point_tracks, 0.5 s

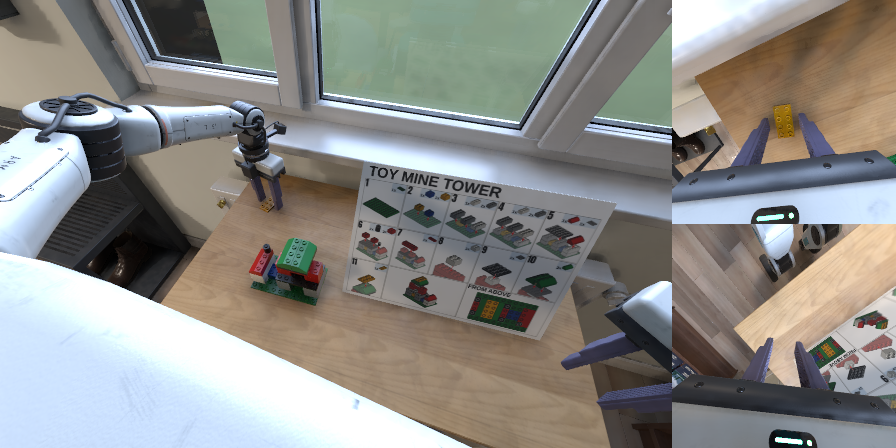R 345 210 359, 0 61 79, -46 -70 55, 40. L -193 -68 780, 0 62 79, 85 41 -33, 55. Base. Head 22 52. Camera 587, 0 -61 -79
0: (683.1, 360.1, 0.264)
1: (614.6, 402.8, 0.342)
2: (570.2, 356.9, 0.375)
10: (259.8, 167.7, 0.685)
11: (279.0, 204.7, 0.767)
12: (259.3, 195.0, 0.792)
base: (0.000, 0.000, 0.000)
head: (0.385, 0.909)

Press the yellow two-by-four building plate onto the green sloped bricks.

0: (683.2, 359.9, 0.264)
1: (614.6, 402.7, 0.342)
2: (570.1, 356.8, 0.375)
10: (259.8, 167.7, 0.685)
11: (274.2, 202.3, 0.773)
12: (264.0, 197.3, 0.786)
